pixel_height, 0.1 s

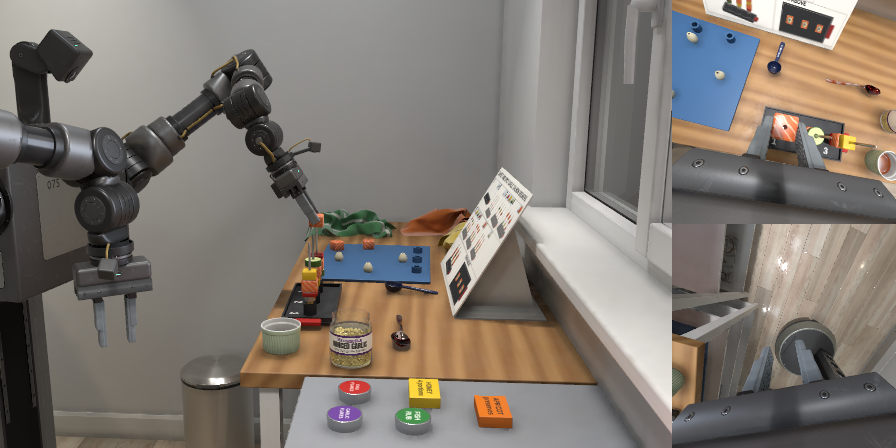R -348 409 1062, 0 100 0, -89 0 -46, 32. L -49 323 1569, 53 85 -4, -7 0 -100, 31. Base. Camera 511, 0 21 98, 100 0 0

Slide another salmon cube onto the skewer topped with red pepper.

R116335102 L314225166500500500495 B500500500
